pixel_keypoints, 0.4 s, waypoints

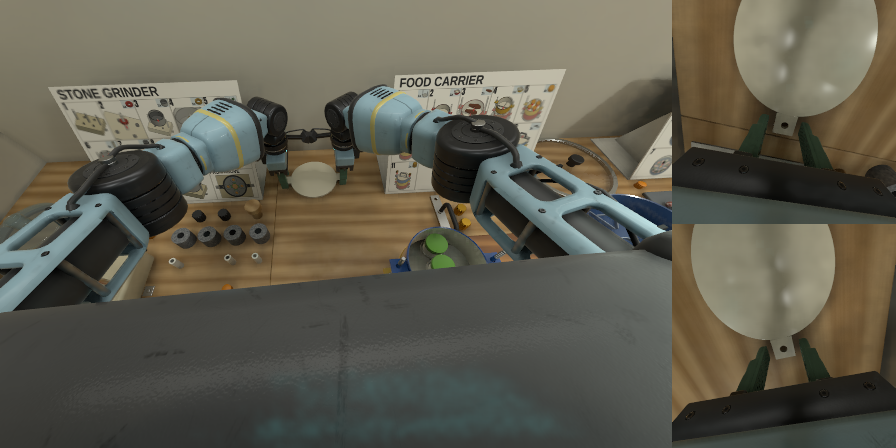R 19 -154 699, 0 50 87, -8 -86 50, 42. L -157 -141 691, 0 50 87, 9 86 -49, 43. Base. Head -6 60. Camera 550, 0 -50 -87

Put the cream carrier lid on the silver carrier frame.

R506381508 L439387507 E501500
